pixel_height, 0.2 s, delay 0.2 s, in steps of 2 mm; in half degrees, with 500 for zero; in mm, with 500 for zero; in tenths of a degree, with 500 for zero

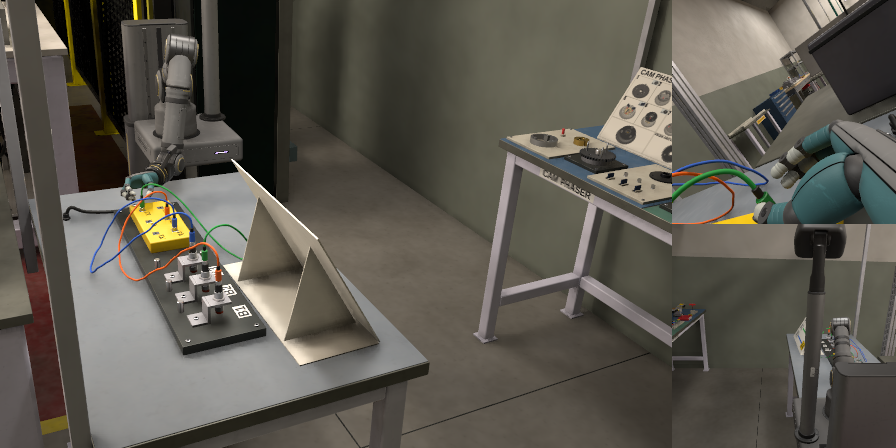R -462 736 1657, 35 14 -93, -93 -7 -36, 24, tips 13 21 105, 17 57 105, 4 58 105. Base. Camera 1702, 2 43 90, 100 -5 0

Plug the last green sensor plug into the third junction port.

R136166515500502499501t500500500i500501500m500500500
